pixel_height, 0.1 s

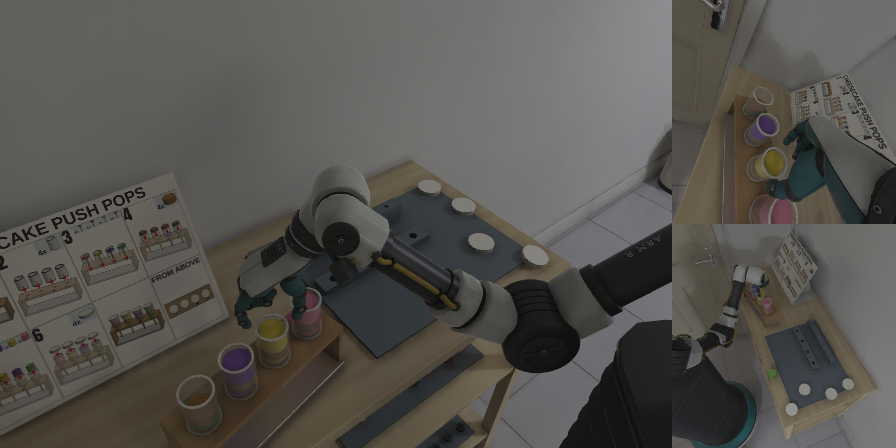R -92 601 492, -1 100 2, -97 0 -23, 39, tips 15 10 125, 15 84 126, 7 44 74, -9 40 66, -21 39 59. Base. Camera 803, 0 65 76, 100 -1 0

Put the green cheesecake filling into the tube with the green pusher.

R272306220500503500501t500499500i500501500m500500500r500500500l500500500 B500500500
